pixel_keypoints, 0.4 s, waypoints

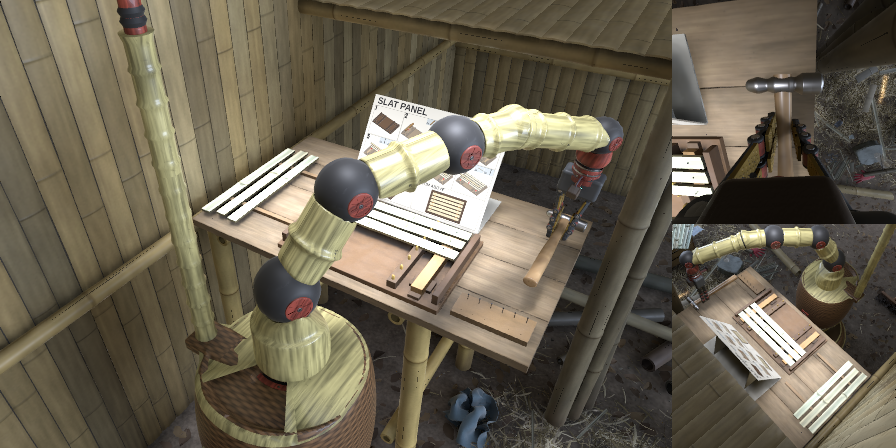R 569 15 1361, -7 76 64, 83 40 -39, 22. Base. Camera 1713, -2 -80 -61

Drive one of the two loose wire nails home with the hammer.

R733473533717527525725531531 B500500500
